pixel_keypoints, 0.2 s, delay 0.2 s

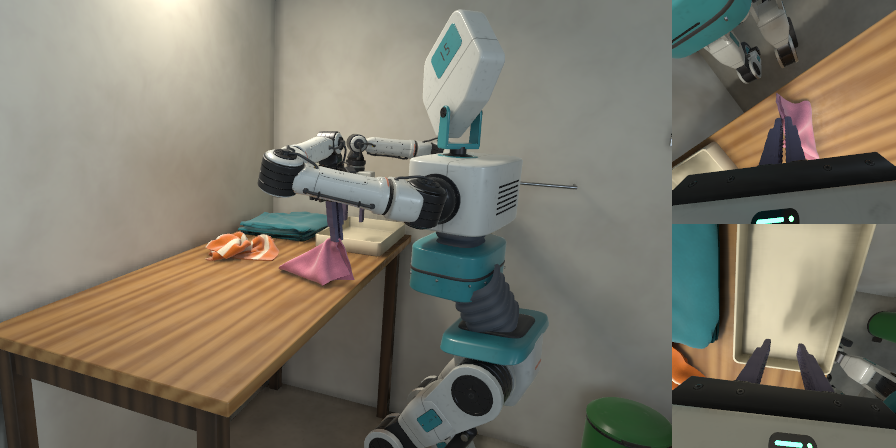R 61 -23 1775, -4 97 23, 93 12 -35, 49. L 2 34 1396, 8 94 33, -73 28 -62, 6. Base. Camera 1290, 4 -97 -23

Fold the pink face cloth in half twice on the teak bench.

R518439500 L488469485491533489500526492
